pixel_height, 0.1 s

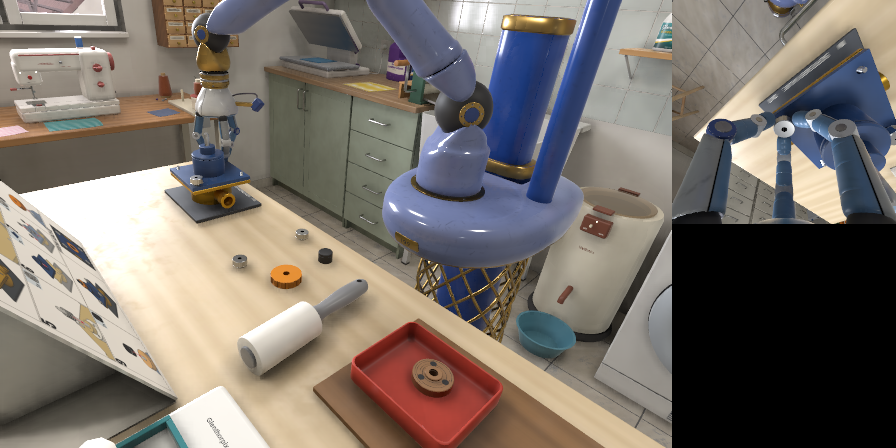R -248 322 902, 0 100 0, -49 0 -87, 24, tips 0 -20 146, 18 10 146, -17 10 147. Base. Camera 410, 3 48 88, 100 -6 0

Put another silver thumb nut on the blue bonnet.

R219152088500500500504t500498500i501501500m498501500 B500500500
